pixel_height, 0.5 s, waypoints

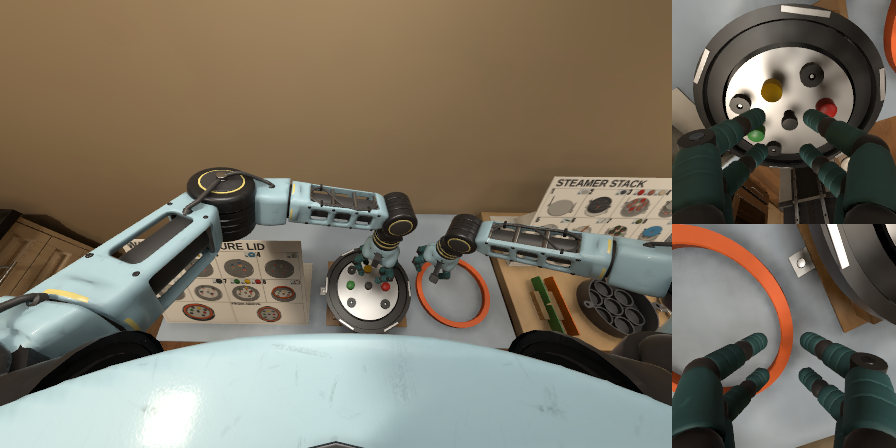R 281 660 223, 0 100 -1, -86 1 51, 27, tips 18 -22 131, 19 22 131, -19 22 131, -19 -22 131. L 97 587 190, -9 98 -19, 89 0 -46, 31, tips 18 24 131, 19 -24 131, -19 -23 131, -19 23 131. Base. Head 0 60. Camera 730, 0 87 49, 100 0 0

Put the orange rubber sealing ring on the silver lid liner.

R427267067501501500501t500500500i500501500m500500500r500500500 L334244153508544494499t500500500i500500500m500500500r500499500 B500500500
